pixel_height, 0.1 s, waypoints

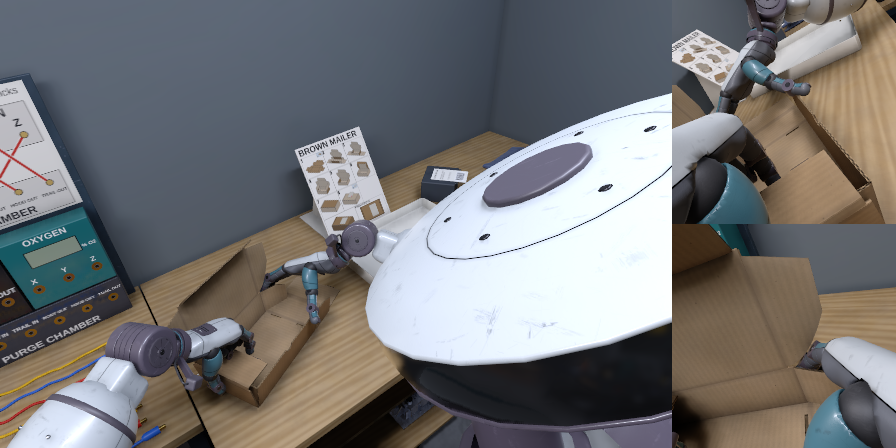R -187 755 731, -41 64 -65, -78 12 62, 119, tips 25 -36 138, 29 150 139, 6 149 141. L -280 752 572, 5 99 10, -49 12 -86, 52, tips 21 -8 154, 21 -107 155, 9 -54 94. Base. Camera 808, -5 57 82, 100 9 0

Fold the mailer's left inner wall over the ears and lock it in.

R285309051501500501500t497503501i500499501m500498500 L231360080525497486497t500498499i500500500m500499499 B500500500
